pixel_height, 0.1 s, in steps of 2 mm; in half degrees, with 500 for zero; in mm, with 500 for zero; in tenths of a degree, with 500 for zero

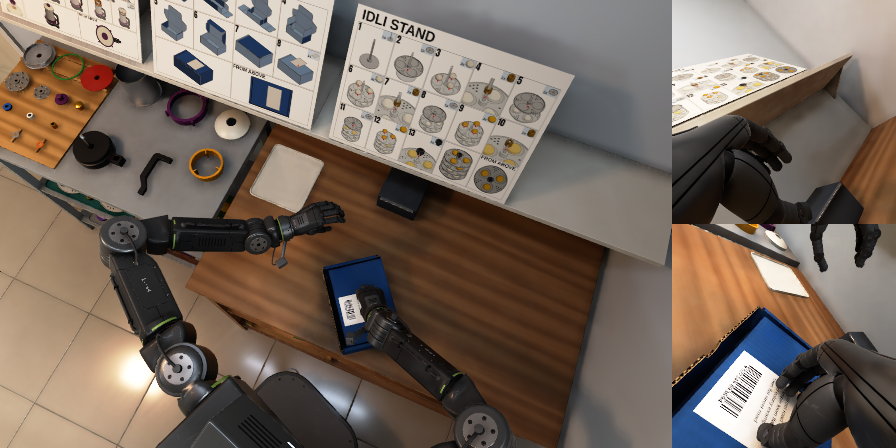R 69 1231 249, -5 100 -1, -20 0 98, 36, tips 13 15 104, 18 64 106, 3 64 106, -11 64 102, -23 65 92. L -4 1137 441, 70 67 23, -64 74 -21, 40, tips 13 -13 104, 18 -65 105, 4 -66 105, -10 -66 102, -23 -68 92. Base. Camera 2122, 0 93 36, 100 0 0

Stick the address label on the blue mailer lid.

R360307441500500500501t499500500i500500500m500500500r500500500l500500500 L334223493500500500499t499501500r500500500l500500500 B500500500
